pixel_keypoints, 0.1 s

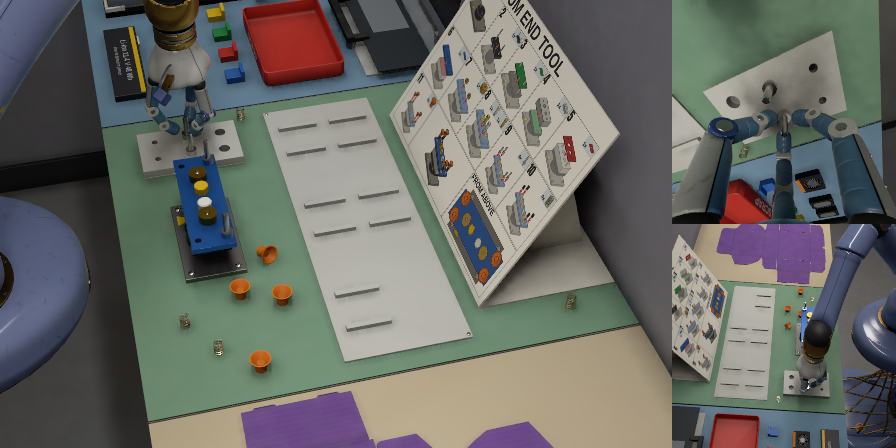R -226 -153 1686, 0 72 69, -78 -43 46, 20, tips 0 -18 147, 16 9 147, -15 9 147. Base. Camera 1092, 0 -73 -69

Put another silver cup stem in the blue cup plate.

R342250500358353501344342499t500505500i495497500m505497500 B500500500
